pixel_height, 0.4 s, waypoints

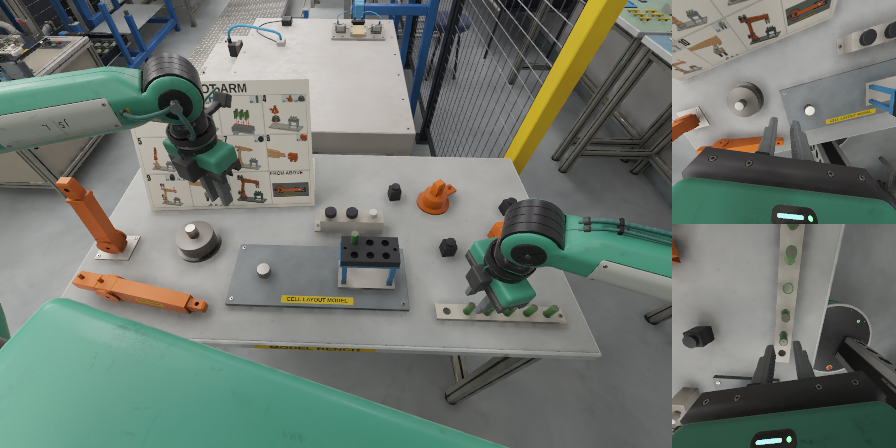R 264 551 251, 0 100 0, 22 0 -98, 26. L -216 430 402, 0 100 0, 89 0 -46, 20. Base. Head 17 52. Camera 623, 0 79 61, 100 0 0

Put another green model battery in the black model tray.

R471306038501499500500 L219195192500499500500 B500500500 E499500
